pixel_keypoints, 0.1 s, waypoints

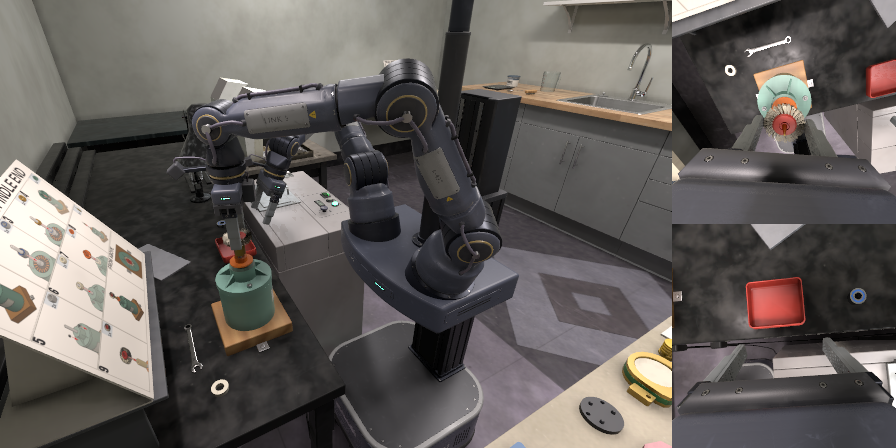R -235 -37 1084, -37 89 27, -47 -43 77, 110. L -199 21 702, 0 87 49, -14 -49 86, 60. Base. Camera 1366, 0 -87 -49

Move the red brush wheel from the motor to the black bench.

R436428498431494500418469500 L392432500403504488400526513 B500499500
